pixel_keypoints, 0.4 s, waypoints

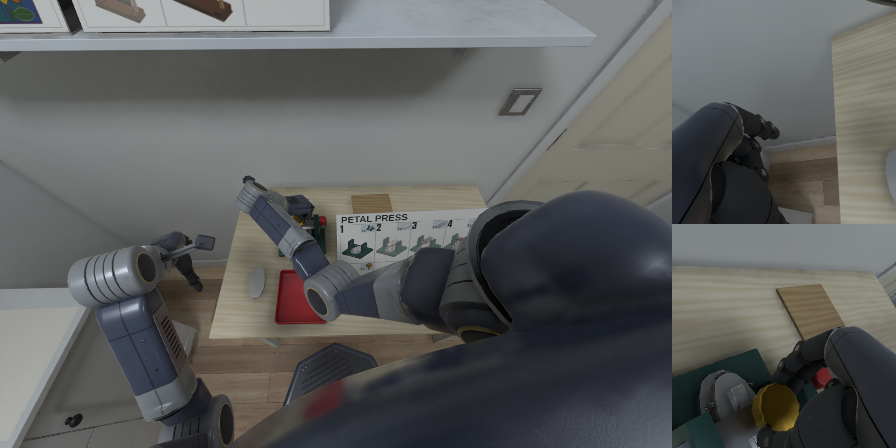R -125 -19 805, 0 55 83, 78 -52 35, 36, tips 15 21 125, 24 72 126, 6 72 126, -10 40 66, -22 39 59. L -325 92 545, 0 55 84, 45 74 -49, 72, tips 15 12 123, 16 -106 124, 6 -43 74, -10 -40 66, -21 -39 60. Base. Head -27 57. Camera 787, 0 -55 -84

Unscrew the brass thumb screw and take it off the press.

R457456501461498499463484502t502533489i498483495m500484494r500500495l501501497 L326519499361584500355534499t500500500i500500500m500500500r500500500l500500500 B500500500
